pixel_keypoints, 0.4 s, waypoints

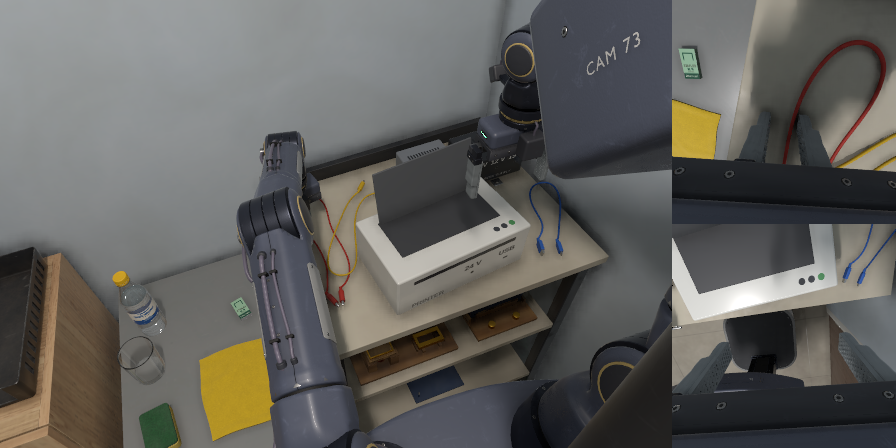R 274 -70 762, 9 67 73, 96 -26 12, 110. L -84 2 1110, 8 67 74, 86 -42 29, 27. Base. Camera 825, -9 -67 -74

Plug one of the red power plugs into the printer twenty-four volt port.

R683340500631448500705419500 L454419443475475444450483452
